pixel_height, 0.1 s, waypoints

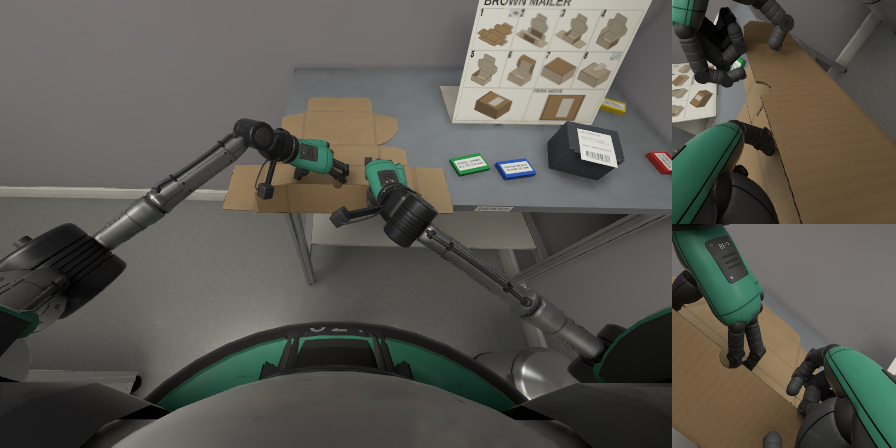R 77 461 359, -4 92 38, -10 -38 92, 24, tips 19 19 109, 17 72 108, 6 44 74, -10 40 67, -21 39 60. L -38 500 429, 4 93 37, -100 3 3, 96, tips 16 12 122, 25 -106 124, 6 -106 125, -10 -40 66, -22 -39 60. Base. Head 0 57. Camera 514, 0 87 50, 100 0 0

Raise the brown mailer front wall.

R366200061502473501497t497503497i500500500m500500500r500500500l500500500 L320181000498500506492t504496501i505516504m500500500r500501500l501500501 B500500500 E500499
